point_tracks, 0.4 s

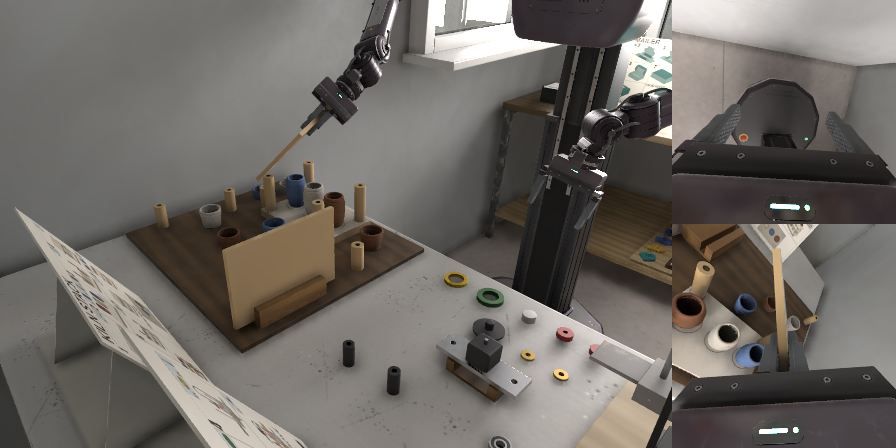R -68 -235 1188, -68 72 -14, -70 -69 -16, 10. L 513 -31 1136, -27 84 47, -68 -51 52, 110. Base. Camera 1322, -1 -87 -49
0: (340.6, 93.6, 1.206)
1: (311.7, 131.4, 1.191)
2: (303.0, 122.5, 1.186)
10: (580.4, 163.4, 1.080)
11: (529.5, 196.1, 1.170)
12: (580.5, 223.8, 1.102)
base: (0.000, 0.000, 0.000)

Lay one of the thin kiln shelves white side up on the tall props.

0: (344.2, 104.7, 1.232)
1: (315.2, 137.6, 1.197)
2: (310.3, 131.1, 1.190)
10: (580.5, 163.4, 1.080)
11: (529.6, 196.1, 1.170)
12: (580.6, 223.8, 1.102)
